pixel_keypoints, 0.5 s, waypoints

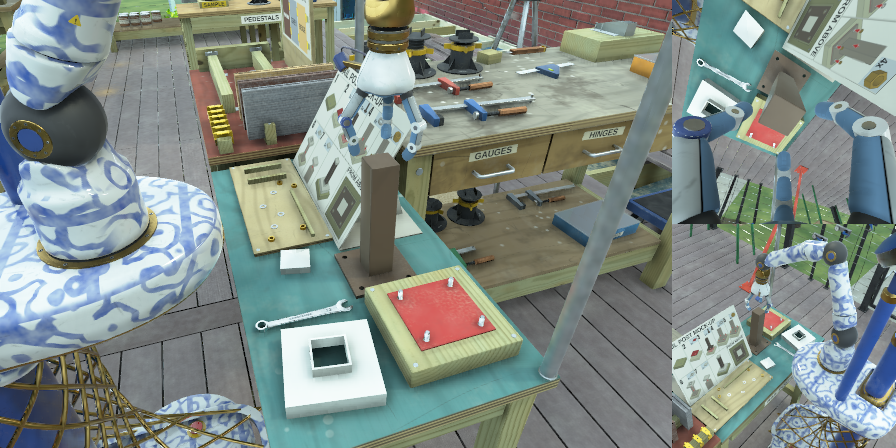R 77 -133 743, 1 82 57, 95 -19 26, 80, tips 0 -48 146, 41 24 147, -41 24 147. Base. Camera 1349, -2 -82 -57

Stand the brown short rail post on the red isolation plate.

R547324547515433543571418543t500499500i500500500m500500500
